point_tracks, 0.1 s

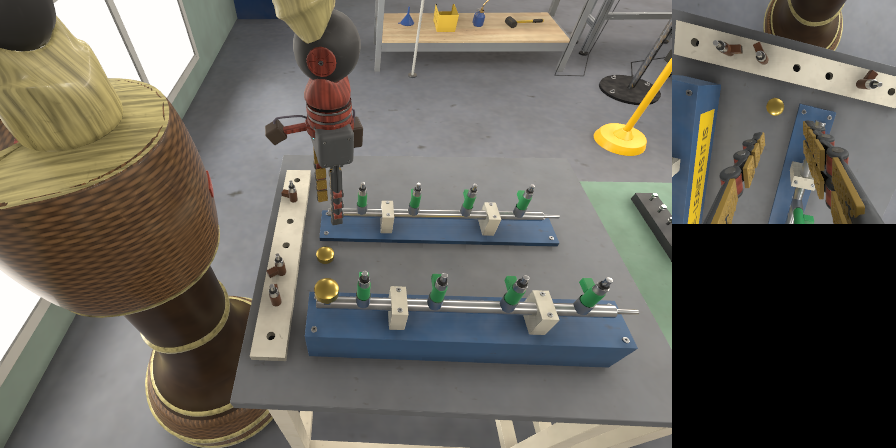R -6 -38 663, 2 64 76, -23 -74 63, 50. Base. Camera 631, -2 -65 -76
0: (329.7, 148.6, 0.571)
1: (336.1, 216.0, 0.641)
2: (327.5, 188.6, 0.685)
base: (0.000, 0.000, 0.000)

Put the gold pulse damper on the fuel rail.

0: (323.6, 176.7, 0.597)
1: (338.0, 235.6, 0.671)
2: (314.8, 213.6, 0.706)
